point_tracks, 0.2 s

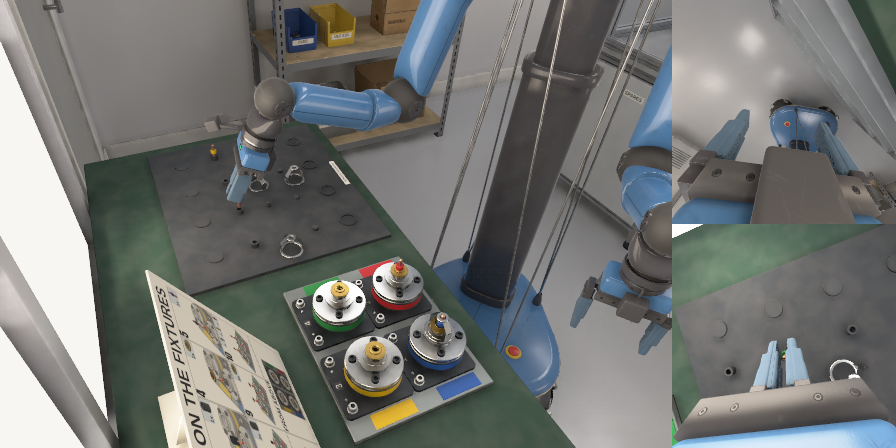R -208 -64 1027, -43 74 51, -25 -65 72, 12. L 447 174 812, -2 75 66, -87 -34 36, 94. Base. Camera 704, 2 -75 -66
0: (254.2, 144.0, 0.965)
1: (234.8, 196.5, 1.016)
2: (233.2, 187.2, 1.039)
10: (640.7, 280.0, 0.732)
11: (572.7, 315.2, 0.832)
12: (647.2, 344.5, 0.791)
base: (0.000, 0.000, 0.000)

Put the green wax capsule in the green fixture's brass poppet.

0: (260.5, 137.6, 0.930)
1: (239.8, 190.6, 0.985)
2: (238.7, 184.6, 0.999)
10: (640.9, 280.2, 0.732)
11: (572.8, 315.3, 0.832)
12: (647.4, 344.6, 0.791)
